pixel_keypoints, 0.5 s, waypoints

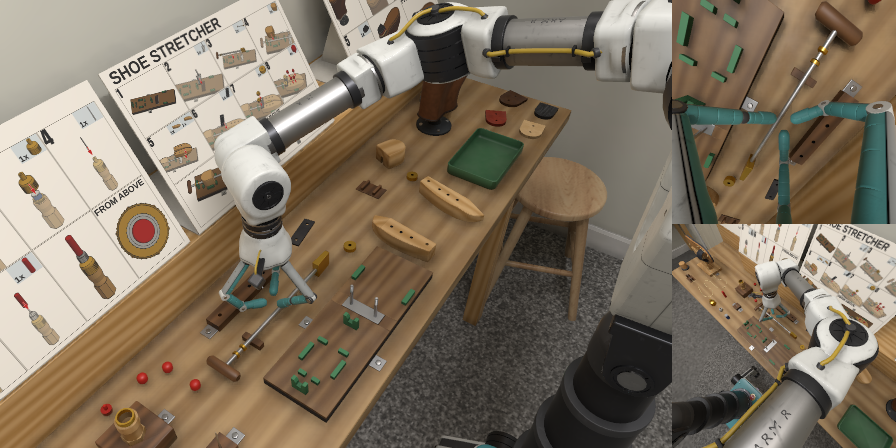R -110 150 1008, 0 72 69, -84 -38 40, 21, tips 0 -18 165, 14 8 165, -14 8 165. Base. Camera 835, 0 -72 -69

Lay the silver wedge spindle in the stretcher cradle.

R432579532448652528428635530t500497502i503502502m496502502
